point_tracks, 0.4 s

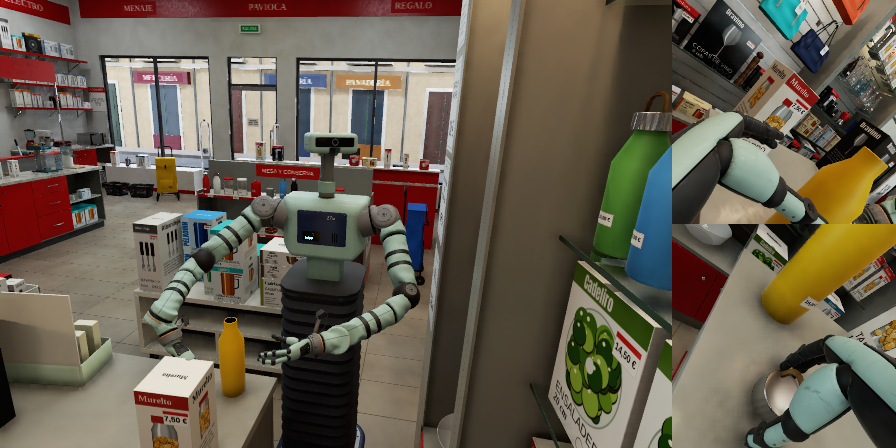R -438 456 1167, -4 96 27, 80 19 -57, 65, tips 12 0 105, 17 78 106, 3 79 106. L -185 336 1082, -98 -8 17, 19 -26 95, 81, tips 13 11 103, 18 -89 104, 4 -89 106. Camera 788, 3 -96 -27
0: (184.3, 341.1, 1.134)
1: (178.8, 370.9, 1.191)
2: (195.7, 382.8, 1.142)
3: (0.012, 0.000, 0.105)
4: (0.017, 0.078, 0.106)
5: (0.003, 0.079, 0.106)
10: (309.9, 351.1, 1.062)
11: (273.7, 335.5, 1.130)
12: (260.9, 355.8, 1.035)
13: (0.013, 0.011, 0.103)
14: (0.018, -0.089, 0.104)
15: (0.004, -0.089, 0.106)

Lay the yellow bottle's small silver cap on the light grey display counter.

0: (183.1, 332.3, 1.126)
1: (177.6, 362.7, 1.183)
2: (194.6, 374.4, 1.134)
10: (309.9, 351.2, 1.061)
11: (273.6, 335.6, 1.130)
12: (260.8, 355.9, 1.034)
14: (0.017, -0.089, 0.104)
